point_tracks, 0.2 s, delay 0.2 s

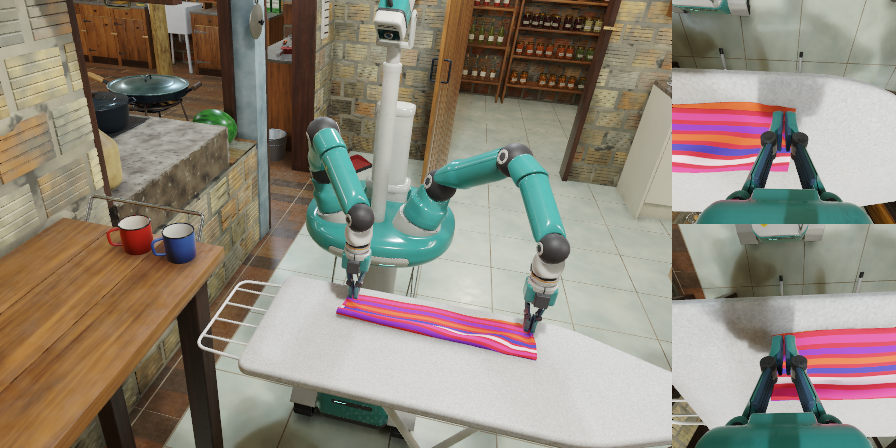R 49 186 1369, -5 87 50, 97 17 -19, 2. L 497 260 1281, -5 87 49, 97 16 -19, 2. Camera 1737, 5 -87 -50
0: (355.9, 254.2, 1.309)
1: (348.9, 290.0, 1.371)
2: (356.6, 291.5, 1.367)
10: (540.3, 286.6, 1.222)
11: (533.1, 325.1, 1.279)
12: (524.2, 323.4, 1.283)

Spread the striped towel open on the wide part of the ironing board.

0: (356.1, 254.3, 1.310)
1: (344.4, 289.1, 1.374)
2: (360.8, 292.5, 1.365)
10: (540.0, 286.4, 1.223)
11: (537.9, 325.9, 1.277)
12: (519.1, 322.3, 1.286)
